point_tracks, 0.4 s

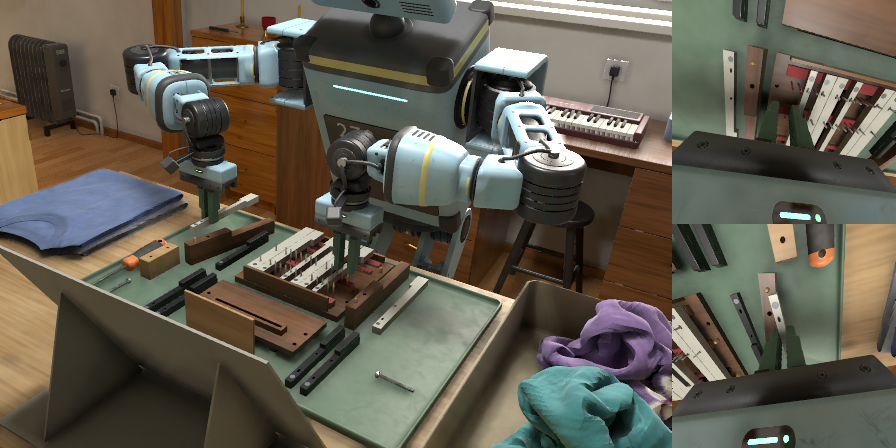R -257 -16 1278, -5 89 45, -85 -27 45, 8. L 17 73 1121, -5 90 44, -85 -27 45, 16. Base. Camera 649, 5 -89 -44
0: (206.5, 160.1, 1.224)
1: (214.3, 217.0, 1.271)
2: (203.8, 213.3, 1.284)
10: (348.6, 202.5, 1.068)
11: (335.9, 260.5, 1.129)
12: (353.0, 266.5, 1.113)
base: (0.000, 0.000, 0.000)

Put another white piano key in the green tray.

0: (201.1, 183.7, 1.257)
1: (207.2, 237.6, 1.307)
2: (200.0, 234.9, 1.316)
10: (335.0, 198.2, 1.079)
11: (323.0, 255.7, 1.140)
12: (339.7, 261.6, 1.124)
